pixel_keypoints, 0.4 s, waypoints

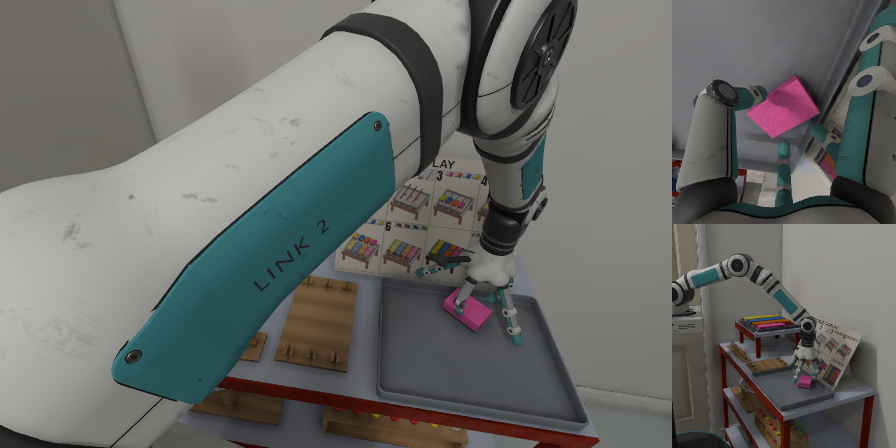R 288 158 692, -4 79 61, 75 -38 54, 73, tips 0 -45 147, 111 -36 131, 26 36 147, -26 36 147, -111 -36 131. Base. Camera 596, 5 -78 -62

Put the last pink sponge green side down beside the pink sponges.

R651553507620631505644596509t500500500i502499498m500500500r500500500l498499498 B500500500
